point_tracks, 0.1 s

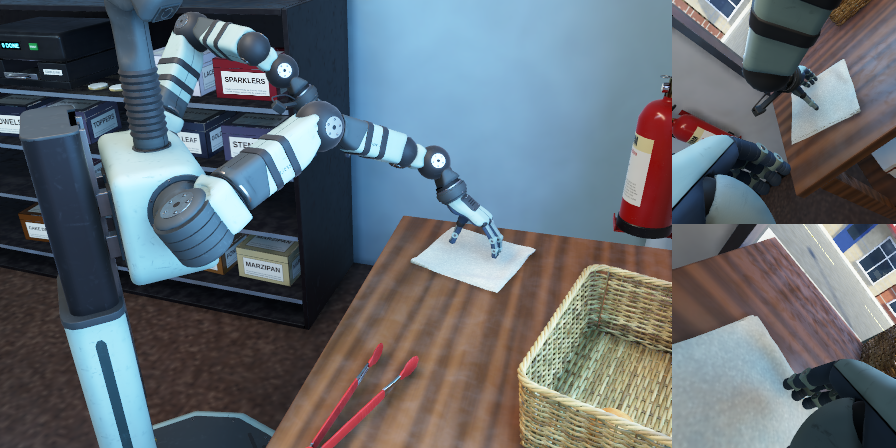R 298 44 1291, 4 89 45, 86 21 -47, 81, tips 12 -10 103, 18 89 104, 3 89 105, -11 90 102. L -11 -160 1329, 4 89 46, -99 0 10, 62, tips 12 -2 104, 18 -77 106, 4 -76 105, -10 -77 102. Camera 673, -4 -89 -46
0: (477.7, 192.3, 1.236)
1: (451.5, 238.3, 1.314)
2: (496.7, 248.7, 1.267)
3: (0.012, -0.010, 0.103)
4: (0.018, 0.089, 0.104)
5: (0.003, 0.089, 0.105)
6: (-0.011, 0.090, 0.102)
10: (327.2, 97.3, 1.274)
11: (311.5, 150.9, 1.333)
12: (348.3, 150.6, 1.325)
13: (0.012, -0.002, 0.104)
14: (0.018, -0.077, 0.106)
15: (0.004, -0.076, 0.105)
16: (-0.010, -0.077, 0.102)

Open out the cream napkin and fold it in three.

0: (477.8, 197.9, 1.242)
1: (451.8, 243.4, 1.321)
2: (496.9, 253.9, 1.273)
4: (0.018, 0.089, 0.105)
10: (327.2, 97.3, 1.274)
11: (311.4, 150.8, 1.333)
12: (348.2, 150.6, 1.325)
13: (0.013, -0.002, 0.105)
15: (0.004, -0.077, 0.105)
